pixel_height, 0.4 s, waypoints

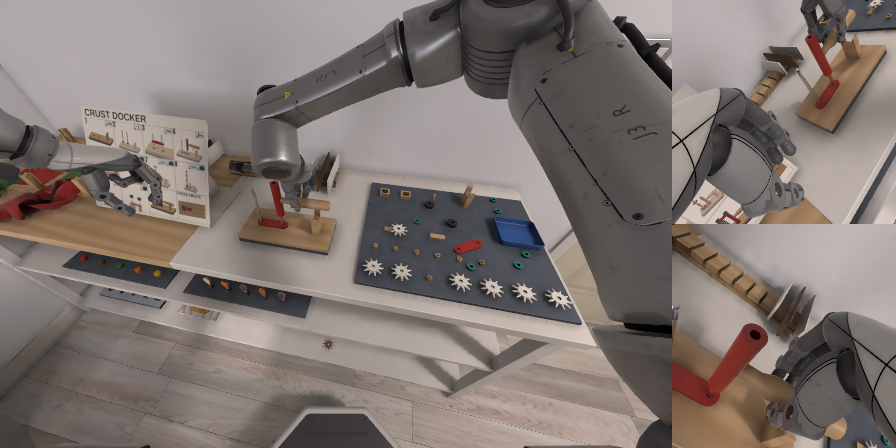R -94 404 472, -1 100 1, 21 -1 98, 19, tips 16 33 134, 26 67 135, 8 68 135, -11 47 60. L -402 328 376, 0 100 0, -63 0 -78, 30, tips 15 -28 135, 26 -74 136, 7 -74 135, -11 -44 71. Base. Head 0 46. Camera 531, 0 72 70, 100 0 0

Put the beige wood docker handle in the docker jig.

R299205113500500500485t501523492i498489497m498488494r500500500 L140202203500500500499t500500500r500500500 B500500500 E500500
